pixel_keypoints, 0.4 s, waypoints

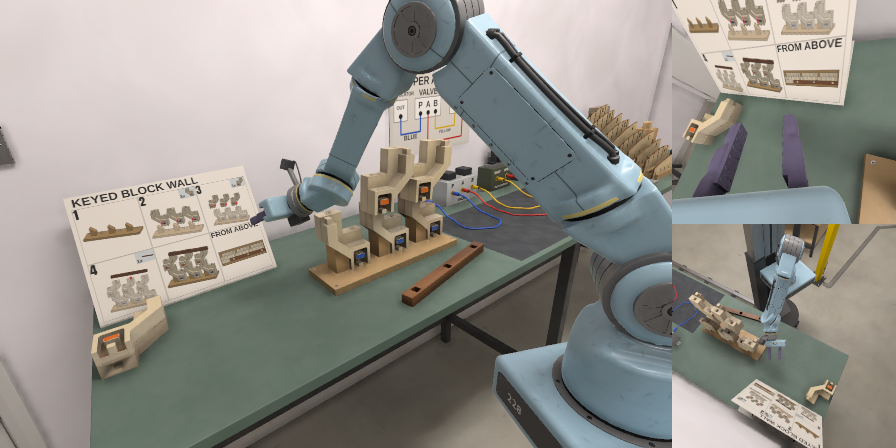R -148 -16 794, -75 33 57, 55 -16 82, 39. Camera 455, -8 -93 -37

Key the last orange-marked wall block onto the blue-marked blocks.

R381502422354547461381536449
